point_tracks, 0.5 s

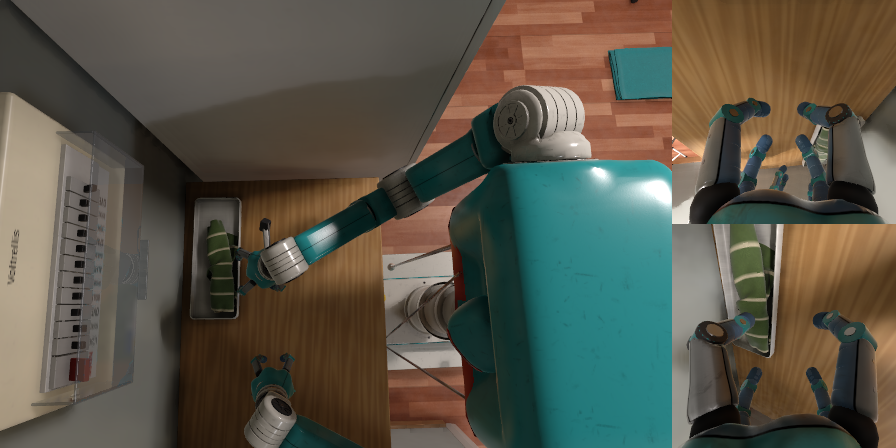R -179 107 1001, -40 19 90, 72 66 18, 84, tips 0 -48 123, 48 0 123, 0 49 123, -48 0 123. L -136 316 968, -11 -11 99, -70 72 0, 44, tips 0 29 123, 29 0 123, 0 -29 123, -29 0 123. Base. Camera 1111, 0 -18 -98
0: (269.9, 265.0, 0.893)
1: (238.0, 255.6, 0.991)
2: (273.0, 285.4, 1.010)
3: (0.000, -0.048, 0.123)
4: (0.048, 0.000, 0.123)
5: (0.000, 0.049, 0.123)
6: (-0.048, 0.000, 0.123)
10: (271.1, 395.5, 0.850)
11: (262.5, 378.8, 0.968)
12: (283.0, 357.7, 0.968)
13: (0.000, 0.029, 0.123)
14: (0.029, 0.000, 0.123)
15: (0.000, -0.029, 0.123)
16: (-0.029, 0.000, 0.123)
base: (0.000, 0.000, 0.000)

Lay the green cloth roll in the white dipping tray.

0: (286.5, 258.5, 0.876)
1: (254.4, 248.2, 0.978)
2: (288.6, 279.9, 0.994)
3: (0.000, -0.049, 0.123)
5: (0.000, 0.050, 0.123)
6: (-0.049, 0.000, 0.123)
10: (271.1, 395.5, 0.850)
11: (262.4, 378.9, 0.968)
12: (283.0, 357.6, 0.968)
13: (0.000, 0.028, 0.123)
14: (0.030, 0.000, 0.123)
15: (0.000, -0.030, 0.123)
